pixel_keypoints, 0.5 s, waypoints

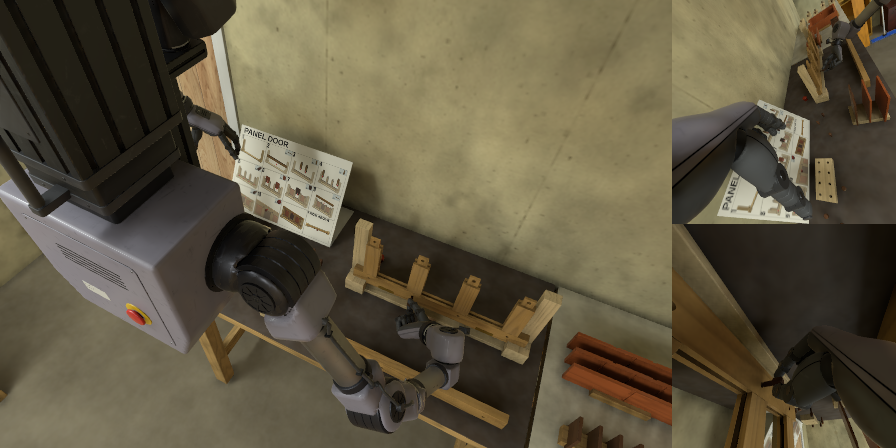R 211 236 1241, -19 -67 72, -32 73 60, 1, tips 14 35 124, 21 56 126, 5 46 63, -12 43 56, -28 40 51. L -338 -196 1194, -3 67 74, -100 2 -6, 96, tips 15 12 123, 26 -105 124, 5 -106 125, -16 -106 122, -40 -102 103. Base. Camera 1141, 2 -67 -74

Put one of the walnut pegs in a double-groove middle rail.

R587671503573616505571619501t504515495i499486495m500500500r500500500l500500500 L370339500 B500500500
